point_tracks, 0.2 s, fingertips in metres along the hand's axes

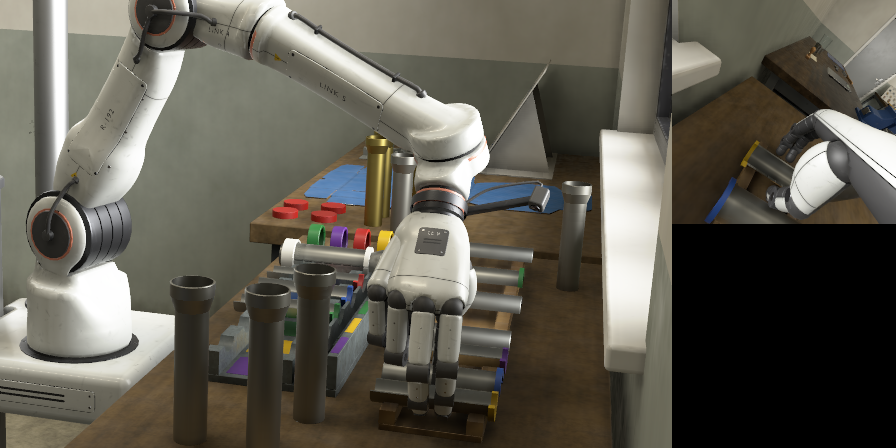R 113 185 1256, -4 97 23, -22 22 -95, 54, tips 21 29 177, 34 104 178, 9 104 178, -14 57 94, -30 56 84. Camera 495, 5 -97 -23
0: (442.8, 284.9, 1.228)
1: (440.2, 376.2, 1.291)
2: (431.1, 399.5, 1.221)
3 thumb: (0.021, 0.029, 0.177)
4 index: (0.034, 0.104, 0.178)
5 middle: (0.009, 0.104, 0.178)
6 ring: (-0.014, 0.057, 0.094)
7 little: (-0.030, 0.056, 0.084)

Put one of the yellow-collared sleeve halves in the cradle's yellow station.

0: (442.9, 284.9, 1.228)
1: (439.8, 377.2, 1.288)
2: (431.6, 398.4, 1.224)
3 thumb: (0.021, 0.035, 0.177)
4 index: (0.034, 0.100, 0.178)
5 middle: (0.009, 0.100, 0.178)
6 ring: (-0.014, 0.057, 0.093)
